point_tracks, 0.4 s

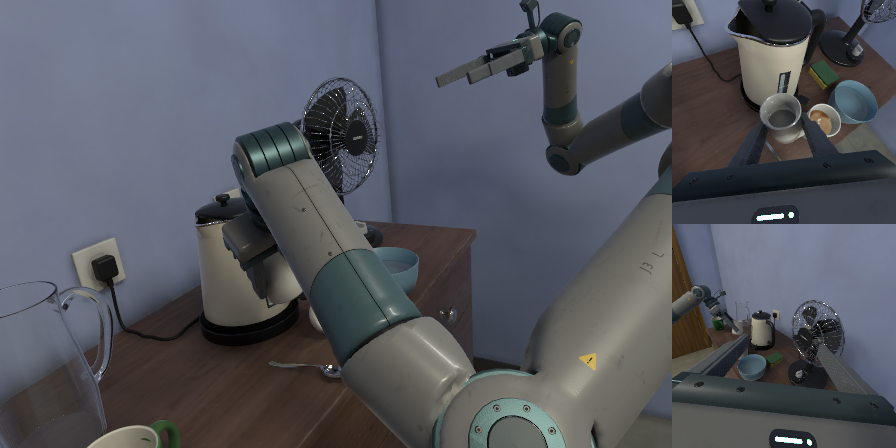R 254 -306 1009, -90 42 -13, -24 -22 94, 128. L -84 79 719, -7 56 83, 79 -48 39, 61. Camera 428, -11 -94 -32
0: (504.4, 56.0, 1.025)
1: (474.0, 75.2, 0.940)
2: (440.1, 79.7, 1.079)
10: (276.4, 232.0, 0.620)
11: (301.1, 261.6, 0.735)
12: (256.3, 289.7, 0.704)

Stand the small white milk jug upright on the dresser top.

0: (504.4, 56.1, 1.025)
1: (474.0, 75.2, 0.940)
2: (440.1, 79.7, 1.080)
10: (227.0, 290.2, 0.613)
11: (242.5, 314.5, 0.726)
12: (197.3, 333.2, 0.694)
